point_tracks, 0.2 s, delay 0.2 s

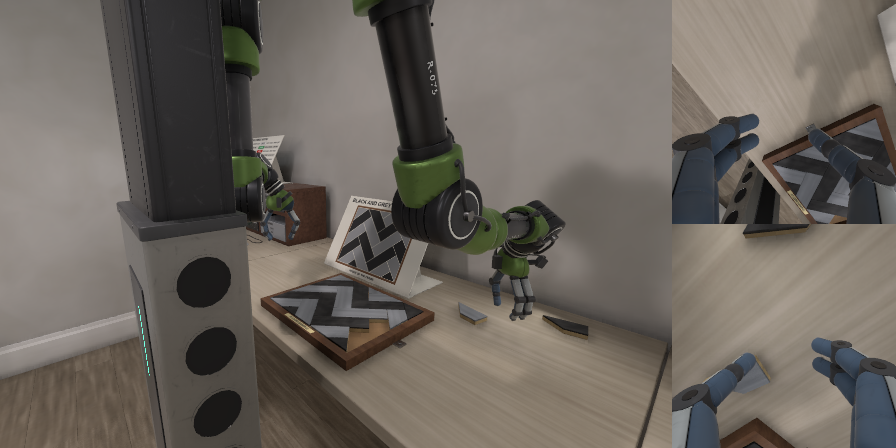R 424 205 784, 2 98 18, 12 18 -98, 59, tips 0 -39 146, 12 37 146, -12 38 147. L -187 38 1070, -2 98 21, 100 1 8, 52, tips 0 35 145, 12 -34 146, -12 -34 146. Base. Camera 1235, -1 -98 -21
0: (510.4, 259.1, 0.763)
1: (496.5, 299.1, 0.823)
2: (517.4, 313.1, 0.746)
3: (0.000, -0.039, 0.146)
4: (0.012, 0.037, 0.146)
5: (-0.012, 0.038, 0.147)
10: (279.0, 199.1, 1.045)
11: (290.2, 234.4, 1.072)
12: (268.7, 234.3, 1.067)
13: (0.000, 0.035, 0.145)
14: (0.012, -0.034, 0.146)
15: (-0.012, -0.034, 0.146)
base: (0.000, 0.000, 0.000)

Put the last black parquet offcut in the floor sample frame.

0: (540.2, 258.8, 0.756)
1: (528.9, 299.1, 0.816)
2: (541.8, 313.2, 0.740)
3: (0.000, -0.040, 0.146)
5: (-0.012, 0.039, 0.147)
10: (279.0, 199.1, 1.045)
11: (290.3, 234.4, 1.072)
12: (268.6, 234.3, 1.067)
13: (0.000, 0.034, 0.145)
